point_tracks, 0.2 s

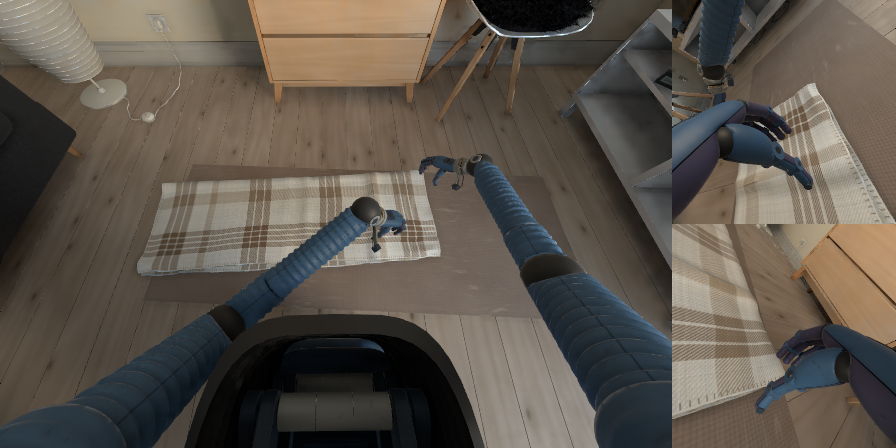R 428 -213 1081, -12 30 95, -69 -71 14, 67, tips 15 0 143, 23 83 142, 6 83 142, -11 84 138. L 179 38 867, -2 41 91, -95 29 -15, 68, tips 15 0 143, 23 -83 142, 6 -83 142, -11 -84 137. Camera 981, 0 -42 -91
0: (442.6, 162.4, 0.968)
1: (435.3, 183.1, 1.075)
2: (421.1, 170.1, 1.087)
3: (0.015, 0.000, 0.143)
4: (0.023, 0.083, 0.142)
5: (0.006, 0.083, 0.142)
6: (-0.011, 0.084, 0.138)
10: (391.1, 219.3, 0.758)
11: (372.5, 236.7, 0.860)
12: (394.3, 229.7, 0.873)
13: (0.015, 0.000, 0.143)
14: (0.023, -0.083, 0.142)
15: (0.006, -0.083, 0.142)
16: (-0.011, -0.084, 0.137)

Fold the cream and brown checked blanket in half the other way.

0: (442.6, 162.4, 0.967)
1: (435.4, 183.1, 1.075)
2: (421.2, 170.1, 1.087)
4: (0.023, 0.082, 0.142)
5: (0.006, 0.082, 0.142)
6: (-0.011, 0.083, 0.138)
10: (410.9, 221.7, 0.781)
11: (389.3, 238.1, 0.883)
12: (410.4, 232.3, 0.898)
